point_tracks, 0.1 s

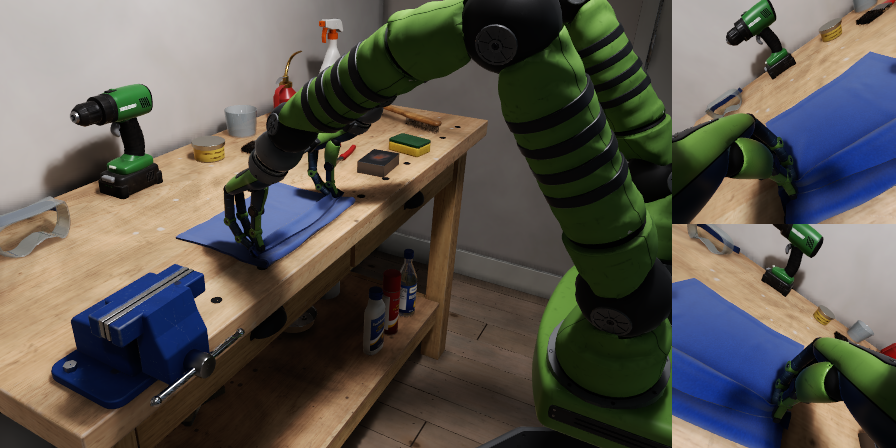R -13 -72 1276, 3 90 43, -86 -20 47, 1, tips 12 29 146, 22 44 143, 6 46 144. L -146 30 1067, 2 91 42, 86 20 -47, 1, tips 15 -28 146, 23 -43 143, 6 -44 144. Camera 1414, 1 -90 -45
0: (326.9, 134.4, 1.224)
1: (333.0, 189.9, 1.271)
2: (324.5, 188.2, 1.281)
3: (0.012, 0.029, 0.146)
4: (0.022, 0.044, 0.143)
5: (0.006, 0.046, 0.144)
10: (247.6, 176.3, 1.016)
11: (257.6, 241.1, 1.062)
12: (248.3, 238.6, 1.071)
13: (0.015, -0.028, 0.146)
14: (0.023, -0.043, 0.143)
15: (0.006, -0.044, 0.144)

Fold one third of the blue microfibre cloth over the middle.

0: (327.1, 134.4, 1.224)
1: (337.7, 190.7, 1.266)
2: (320.2, 187.3, 1.286)
3: (0.015, 0.018, 0.146)
4: (0.023, 0.062, 0.143)
5: (0.006, 0.063, 0.143)
10: (247.5, 176.6, 1.016)
11: (262.3, 242.6, 1.057)
12: (243.7, 237.6, 1.076)
13: (0.015, -0.019, 0.146)
14: (0.024, -0.061, 0.144)
15: (0.006, -0.062, 0.144)
